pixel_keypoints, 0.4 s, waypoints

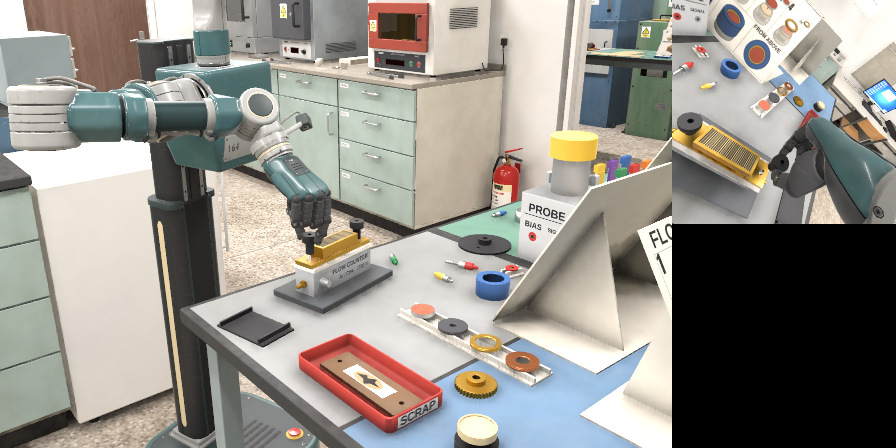R -43 18 1112, 3 94 34, 75 20 -62, 12, tips 15 27 124, 15 63 126, 7 44 63, -10 41 57, -22 41 52. Base. Camera 524, -2 -94 -34

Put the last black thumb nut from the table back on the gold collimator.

R470412512468512509477515515t501514496i502486496m500501499r500501499l500500500
